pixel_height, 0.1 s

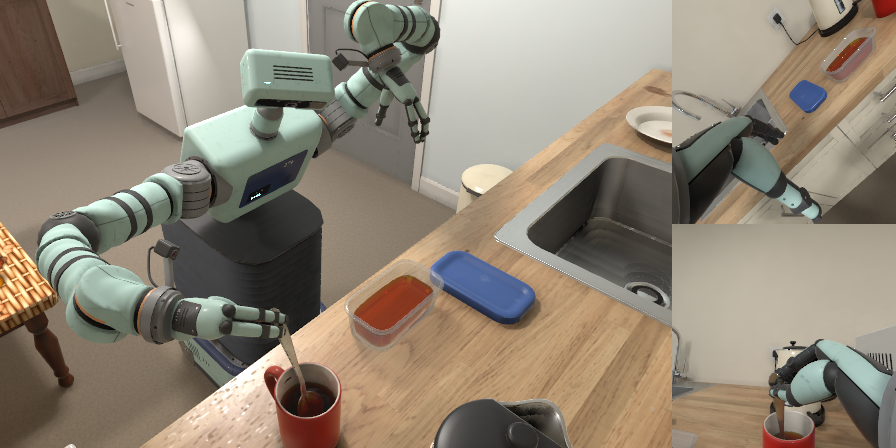R -70 452 404, 88 43 21, 45 -57 -69, 0, tips 12 34 104, 20 42 105, 5 43 105. L 120 452 899, 0 100 0, -71 0 70, 81, tips 13 10 103, 18 -89 104, 3 -90 105. Camera 616, 0 60 80, 100 0 0

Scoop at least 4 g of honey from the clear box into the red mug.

R270325165500500500501t506527486i495483491m499486491 L397128164
